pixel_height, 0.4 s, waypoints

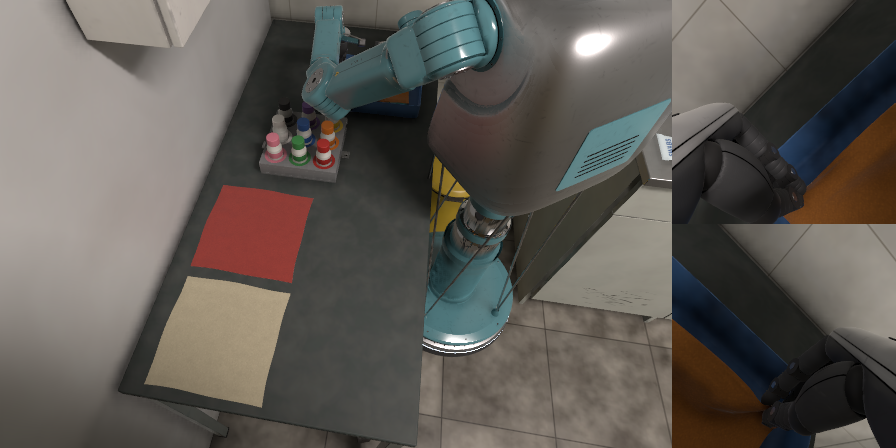R 199 821 1064, 3 100 -1, 18 0 98, 0, tips 15 39 126, 24 50 125, 4 50 127. L 13 819 1101, -1 100 1, -17 1 -98, 0, tips 11 -35 123, 20 -39 121, 5 -47 125. Base. Camera 885, 0 84 54, 100 0 0

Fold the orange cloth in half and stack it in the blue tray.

R403073041500501500501t502526489i496487494m500489495 L341065041501501500500t505483494i499505498m500506496 B500500500
